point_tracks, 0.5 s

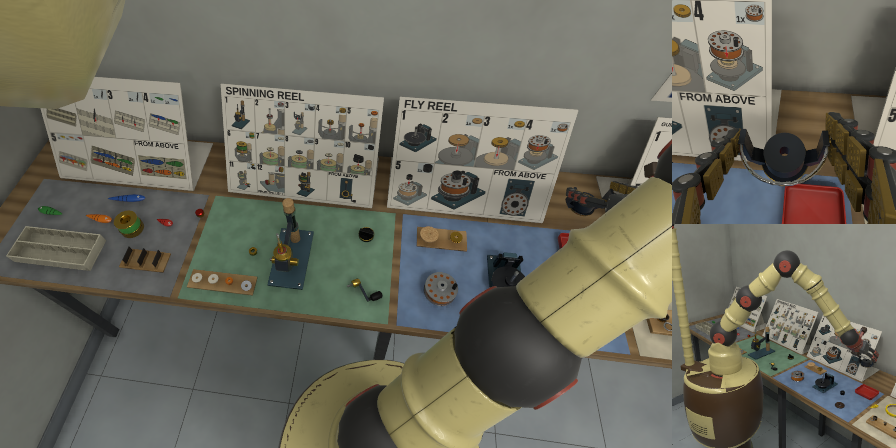R 580 -70 911, 4 -29 95, 100 -1 -4, 83. Base. Camera 932, -2 -55 -84
0: (627.7, 205.2, 0.797)
1: (569.4, 192.0, 0.914)
2: (616.7, 191.5, 0.909)
base: (0.000, 0.000, 0.000)

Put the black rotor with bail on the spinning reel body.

0: (582.0, 204.3, 0.730)
1: (528.6, 189.7, 0.847)
2: (574.6, 190.3, 0.842)
